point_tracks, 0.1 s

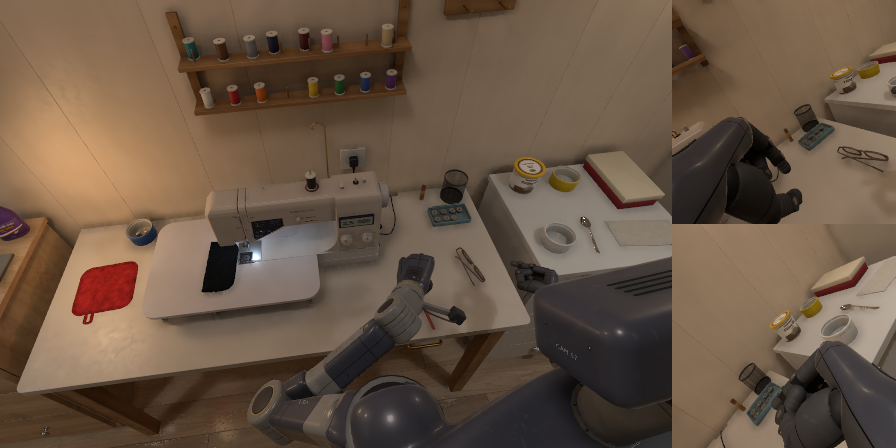R 449 104 931, -55 -44 71, 82 -46 34, 0, tips 22 45 81, 17 48 124, 6 44 75, -10 40 66, -22 38 59. L 222 127 895, 35 28 90, -19 96 -22, 9, tips 15 -29 124, 15 -64 125, 6 -43 74, -10 -40 66, -21 -39 60. Base. Camera 1749, -4 -64 -77
0: (560.9, 292.1, 0.846)
1: (511.5, 266.5, 0.928)
2: (516.7, 262.5, 0.935)
3: (0.022, 0.045, 0.081)
4: (0.017, 0.048, 0.124)
5: (0.006, 0.044, 0.075)
6: (-0.010, 0.040, 0.066)
7: (-0.022, 0.038, 0.059)
10: (420.1, 267.5, 0.788)
11: (426.3, 281.9, 0.892)
12: (428.0, 269.9, 0.899)
13: (0.015, -0.029, 0.124)
14: (0.015, -0.064, 0.125)
15: (0.006, -0.043, 0.074)
16: (-0.010, -0.040, 0.066)
17: (-0.021, -0.039, 0.060)
base: (0.000, 0.000, 0.000)

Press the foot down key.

4: (0.017, 0.048, 0.125)
7: (-0.022, 0.038, 0.060)
10: (416.6, 274.6, 0.796)
11: (418.1, 291.9, 0.899)
12: (420.3, 280.1, 0.908)
13: (0.015, -0.030, 0.124)
